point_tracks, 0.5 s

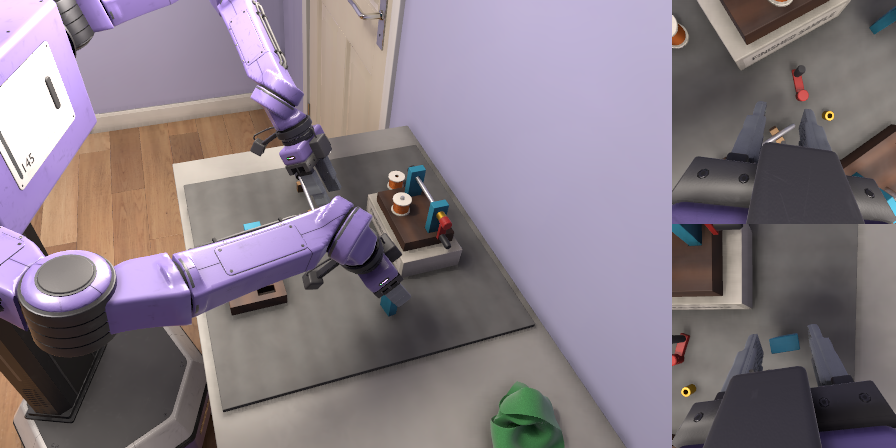R 93 101 889, 41 44 79, 46 65 -60, 53. L -16 -62 1030, 42 79 45, -40 60 -69, 40. Base. Camera 790, 3 -69 -72
0: (363.6, 254.6, 0.793)
1: (379.1, 267.5, 0.911)
2: (401.9, 299.1, 0.867)
10: (298.8, 137.9, 0.976)
11: (320.2, 199.8, 1.009)
12: (332.7, 182.5, 1.051)
base: (0.000, 0.000, 0.000)

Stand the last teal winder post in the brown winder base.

0: (363.8, 255.4, 0.795)
1: (379.3, 268.2, 0.912)
2: (402.0, 299.7, 0.868)
10: (369.4, 114.0, 1.017)
11: (388.2, 168.5, 1.079)
12: (383.5, 150.6, 1.121)
